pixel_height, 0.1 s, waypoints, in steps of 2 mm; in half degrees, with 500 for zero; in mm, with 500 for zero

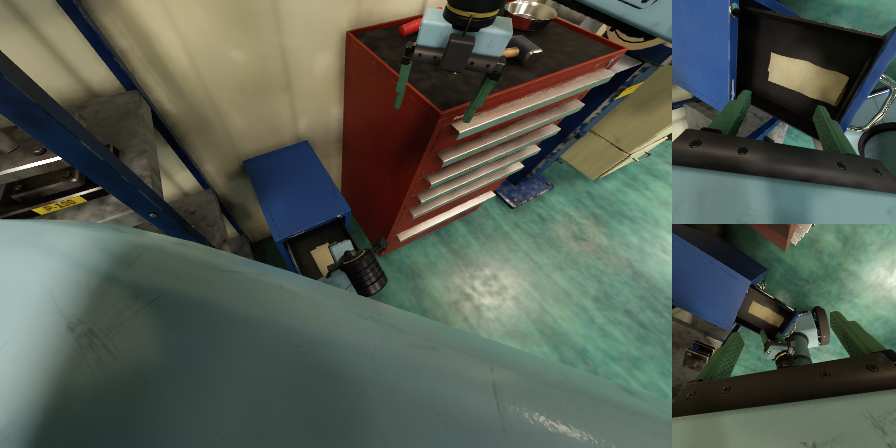R 170 246 380, 0 100 0, 95 0 -32, 110. L 8 595 228, -21 87 44, 39 49 -78, 80. Camera 1289, 0 86 50, 100 0 0

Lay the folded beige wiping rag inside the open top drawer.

R433106522 L338258352500499501500
